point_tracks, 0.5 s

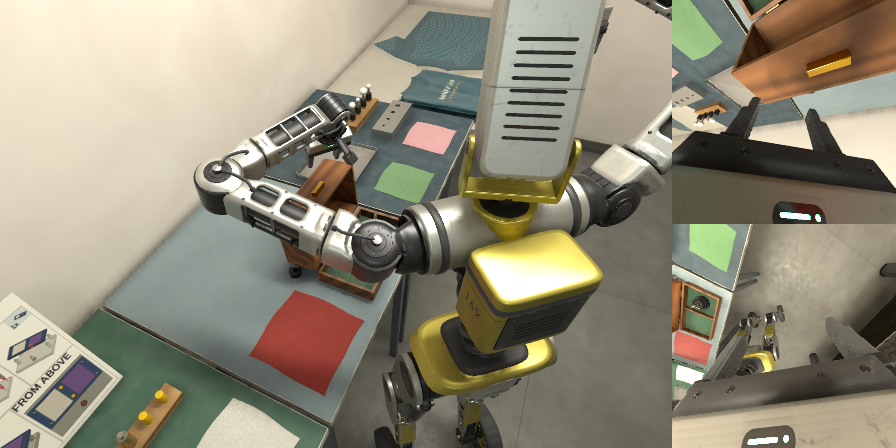R 493 -348 886, 7 68 73, 97 -22 12, 110. L -34 -171 1052, -12 32 94, -91 34 -24, 64. Base. Camera 910, -6 -68 -73
0: (580.6, 5.3, 0.798)
1: (533.0, 69.3, 0.878)
2: (586.5, 59.0, 0.894)
10: (326.9, 132.8, 0.939)
11: (307.1, 162.3, 1.042)
12: (336.6, 152.4, 1.062)
base: (0.000, 0.000, 0.000)

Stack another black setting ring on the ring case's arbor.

0: (580.5, 5.2, 0.799)
1: (532.8, 69.2, 0.878)
2: (586.4, 58.9, 0.894)
10: (288.0, 125.3, 0.988)
11: (273.3, 154.9, 1.090)
12: (302.3, 145.8, 1.109)
base: (0.000, 0.000, 0.001)
